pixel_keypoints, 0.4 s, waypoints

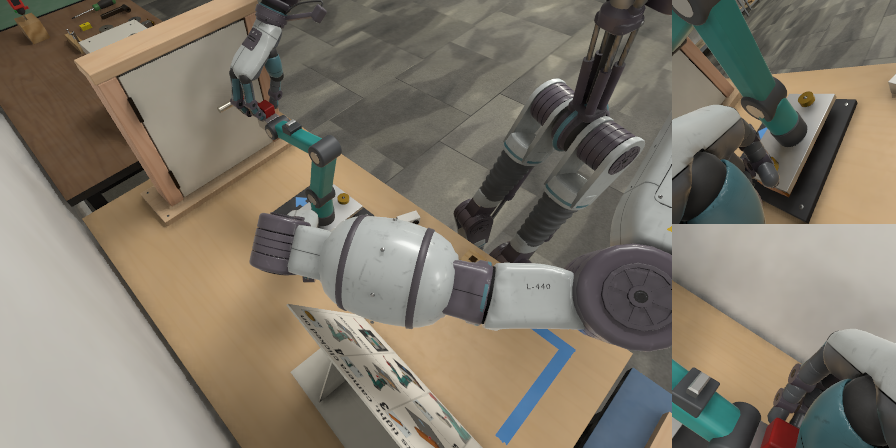R -158 -261 882, 5 60 80, -74 56 -37, 22, tips 21 36 153, 34 78 155, 10 79 154. L -56 70 848, 6 60 79, 5 79 -61, 29, tips 25 -24 133, 25 -92 135, 9 -55 93. Base. Camera 1577, -6 -60 -80

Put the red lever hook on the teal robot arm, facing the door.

R417252505434323502424331508t503519495i498488497m499492497 L467497500473560502473535498t500500500i500499500m500501500 B500500500
